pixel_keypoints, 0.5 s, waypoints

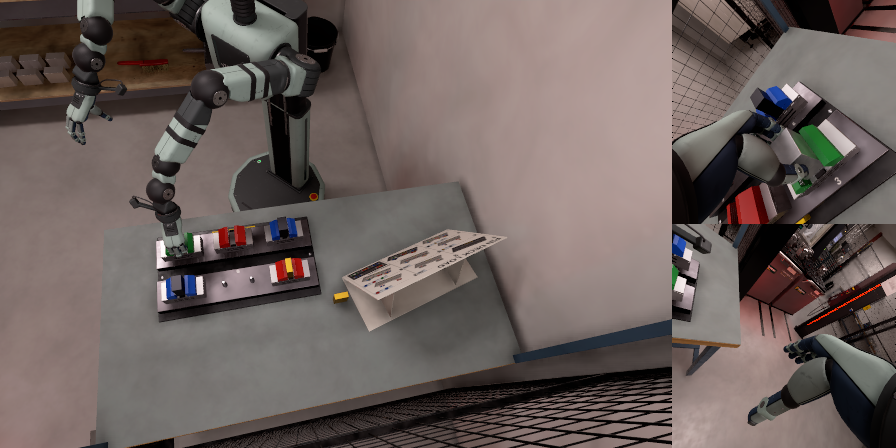R -677 -266 1108, -8 41 91, -56 73 -38, 81, tips 13 -10 103, 18 89 104, 3 90 105, -11 90 102. L -475 56 1173, -13 29 95, -20 -94 26, 38, tips 13 -12 104, 17 -63 106, 3 -63 105, -11 -57 102. Base. Camera 2129, 8 -41 -91

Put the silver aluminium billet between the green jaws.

R238315500274341500246376500 L329500510341515505342534504t502475494i500515497m500508498r500500501 B500499500
